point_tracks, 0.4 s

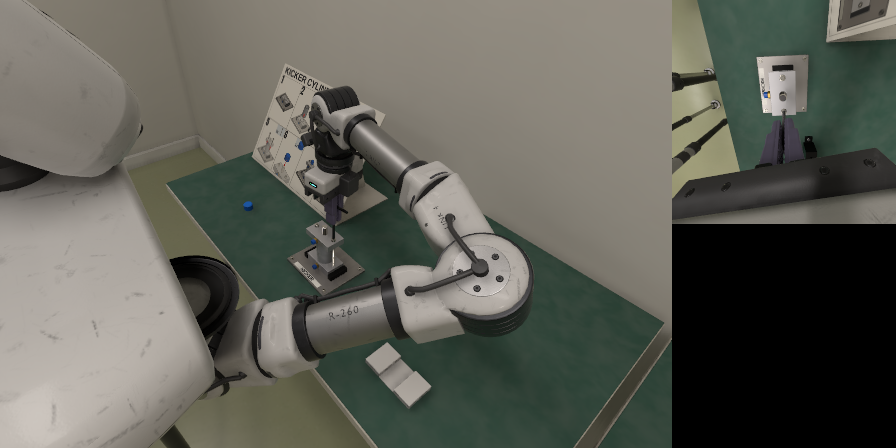R -4 -16 773, -2 75 67, 65 -50 57, 5. Base. Camera 669, 1 -75 -66
0: (333.7, 163.7, 0.693)
1: (328.6, 218.2, 0.766)
2: (336.8, 212.1, 0.780)
base: (0.000, 0.000, 0.000)

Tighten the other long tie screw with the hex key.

0: (333.4, 164.2, 0.694)
1: (328.7, 217.6, 0.769)
2: (336.7, 213.5, 0.779)
